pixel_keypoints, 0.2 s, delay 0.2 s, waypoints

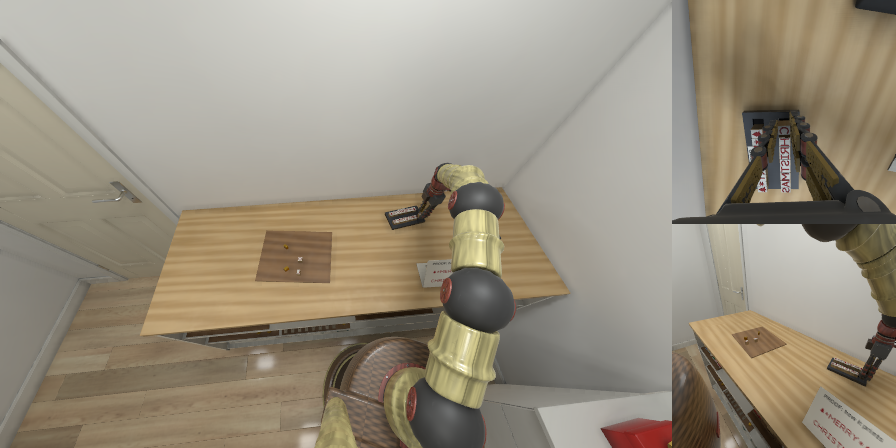R 433 -55 1143, -1 53 85, 28 82 -50, 19. Base. Camera 1833, 0 -55 -84

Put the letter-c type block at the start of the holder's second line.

R594464503583481501586488509 B500501500
